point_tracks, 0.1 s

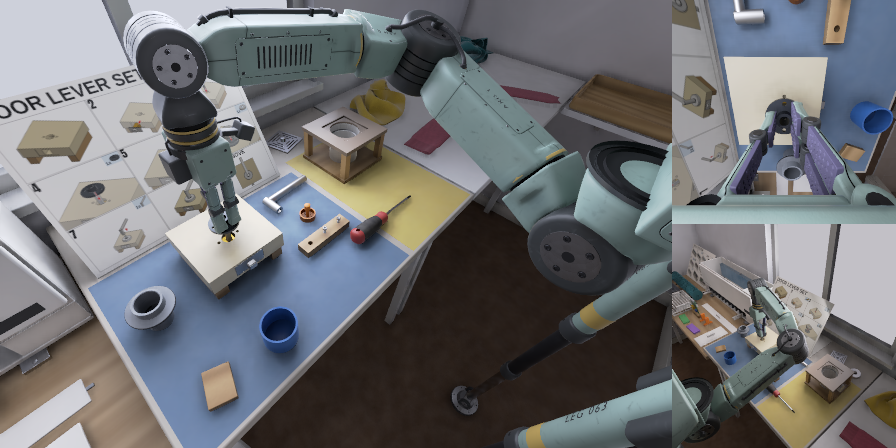R -190 -16 516, -4 66 75, 72 53 -44, 18. Base. Camera 504, 4 -67 -75
0: (199.5, 153.4, 0.426)
1: (214.0, 207.7, 0.524)
2: (226.9, 219.6, 0.507)
base: (0.000, 0.000, 0.000)

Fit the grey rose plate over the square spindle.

0: (200.3, 155.2, 0.428)
1: (217.5, 211.6, 0.522)
2: (224.3, 217.9, 0.514)
